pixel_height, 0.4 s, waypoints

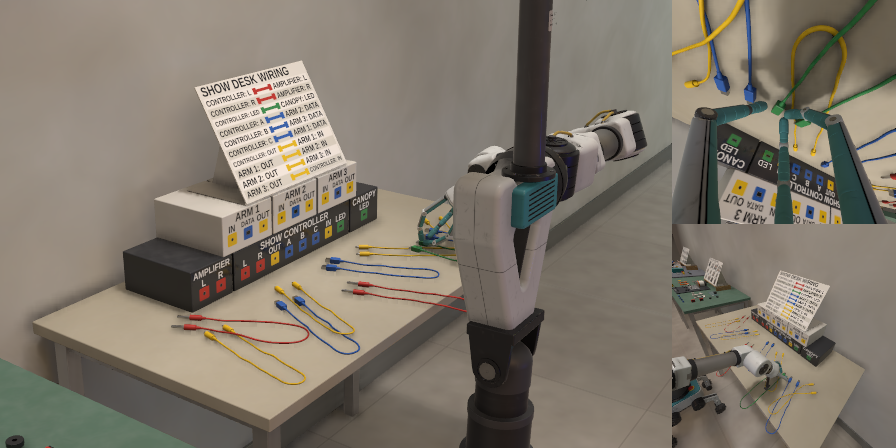R 245 915 2340, -51 81 28, -49 0 -87, 20, tips 0 -36 199, 6 3 200, -6 3 200. Base. Camera 940, 0 35 94, 100 -1 0

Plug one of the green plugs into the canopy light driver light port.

R424244008501499500499t500500500i499500499m501500499
